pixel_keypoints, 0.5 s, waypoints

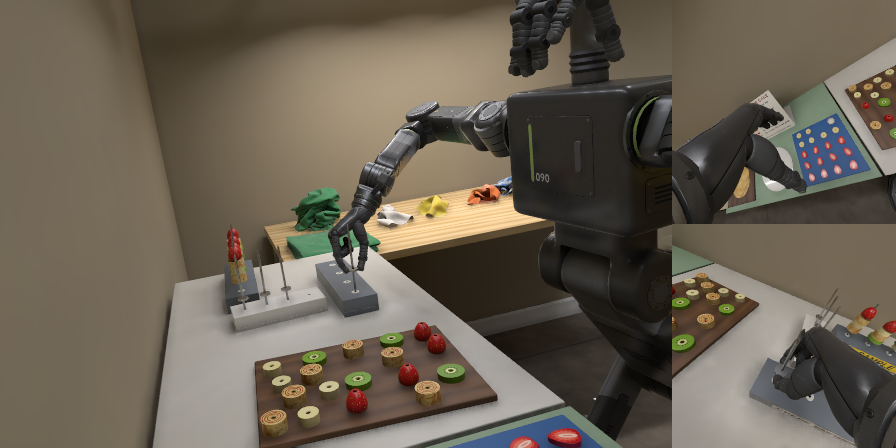R 38 95 1214, 18 97 -15, -96 14 -26, 9, tips 14 30 124, 15 64 125, 7 45 62, -10 43 56, -22 42 51. L 230 -166 536, 13 96 23, 92 -20 33, 96, tips 15 12 123, 21 -106 124, 4 -106 125, -13 -107 122, -28 -104 102. Base. Camera 480, -13 -96 -23

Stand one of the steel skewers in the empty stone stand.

R506487500520564499512566501t502510498i501491497m500500500r500500500l501499501 L726098500 B500500500
